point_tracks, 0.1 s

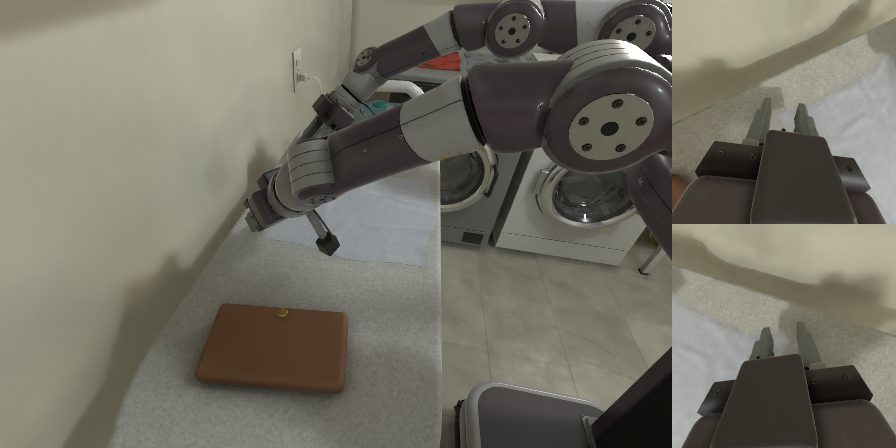R -69 -174 845, -66 70 27, -31 -58 75, 35. L -121 -11 630, -45 23 87, 77 -40 50, 35. Camera 1314, 3 -78 -62
0: (339.6, 105.1, 0.813)
1: (307.8, 151.8, 0.825)
2: (301.7, 141.6, 0.866)
10: (287.3, 195.7, 0.526)
11: (277.4, 210.0, 0.643)
12: (249.3, 222.8, 0.616)

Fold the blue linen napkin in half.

0: (336.9, 112.9, 0.825)
1: (305.5, 158.9, 0.836)
2: (299.5, 148.4, 0.877)
10: (288.7, 205.6, 0.536)
11: (278.4, 218.0, 0.654)
12: (250.9, 230.9, 0.626)
